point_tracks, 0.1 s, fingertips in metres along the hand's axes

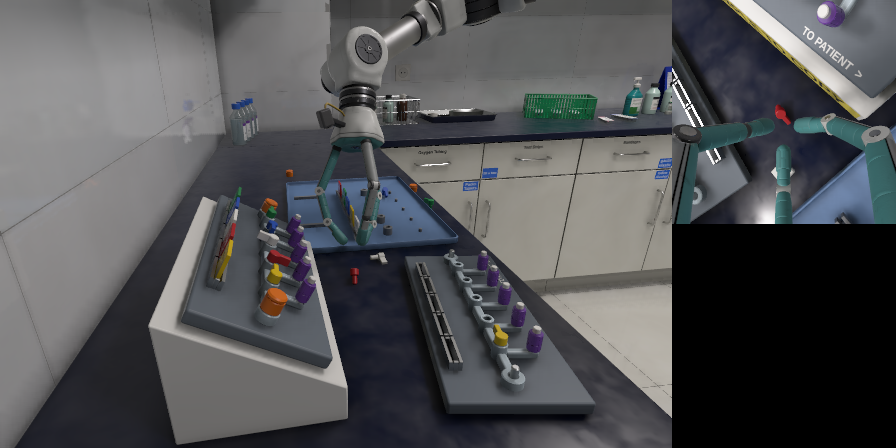R 31 21 645, -2 100 -7, -37 6 93, 23, tips 0 -18 200, 16 9 199, -16 9 199. Base. Camera 326, -2 -92 -38
0: (355.7, 161.2, 0.653)
1: (360.5, 236.2, 0.625)
2: (349.0, 236.9, 0.665)
3 thumb: (0.000, -0.018, 0.200)
4 index: (0.016, 0.009, 0.199)
5 middle: (-0.016, 0.009, 0.199)
base: (0.000, 0.000, 0.000)

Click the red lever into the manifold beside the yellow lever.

0: (348.0, 167.9, 0.684)
1: (353.3, 234.0, 0.629)
2: (350.1, 240.9, 0.671)
4 index: (0.016, 0.009, 0.200)
